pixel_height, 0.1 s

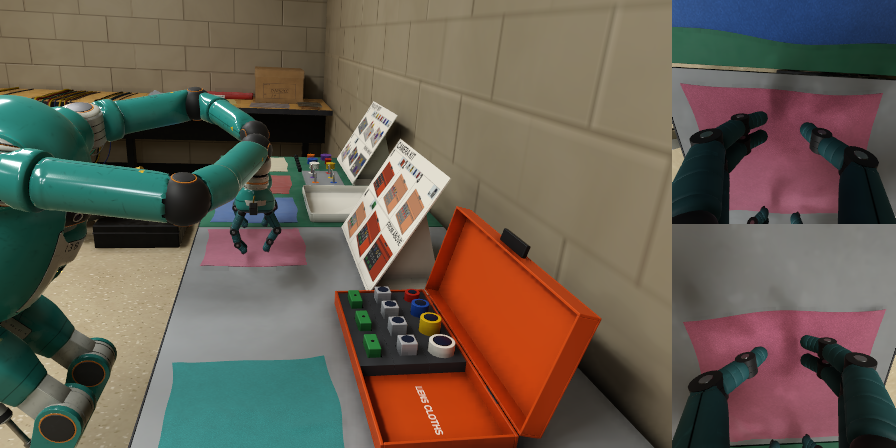R -171 481 1159, -1 100 0, -99 -1 -14, 36, tips 0 -27 146, 12 26 147, -12 26 147. L -197 479 1331, 0 100 -1, 99 0 14, 36, tips 0 27 146, 12 -26 147, -12 -26 147. Base. Camera 518, 2 34 94, 100 -5 0

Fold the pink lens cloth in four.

R254248028500499500500t500500500i500500500m500500500 L254223029t500500500i500500499m500500499 B500500500
